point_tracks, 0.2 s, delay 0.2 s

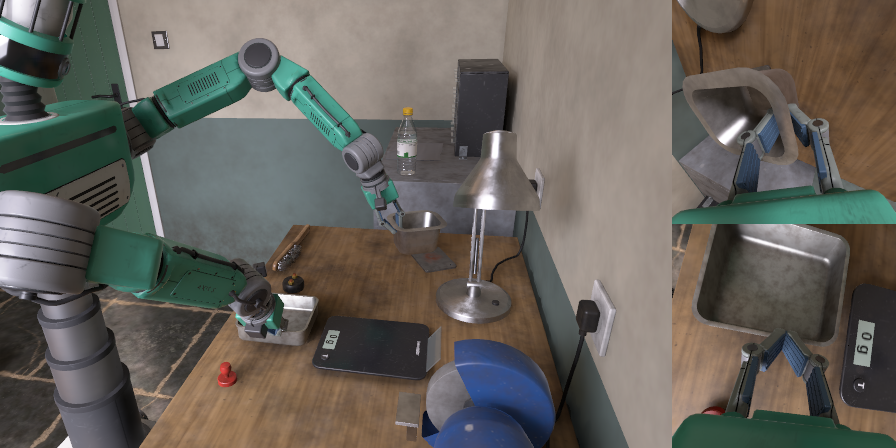R -123 215 983, 15 51 85, 98 4 -20, 0. L 151 8 1223, 41 80 44, -90 44 2, 4. Base. Camera 642, -4 -91 -41
0: (257.7, 307.2, 0.882)
1: (270.0, 328.0, 0.985)
2: (279.3, 328.9, 0.981)
10: (377.1, 186.9, 1.170)
11: (390.4, 228.4, 1.223)
12: (398.8, 224.3, 1.222)
base: (0.000, 0.000, 0.000)

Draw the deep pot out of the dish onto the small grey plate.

0: (258.2, 308.6, 0.885)
1: (270.2, 329.4, 0.988)
2: (279.5, 330.3, 0.984)
10: (397.9, 195.6, 1.213)
11: (410.9, 234.5, 1.268)
12: (417.5, 230.8, 1.268)
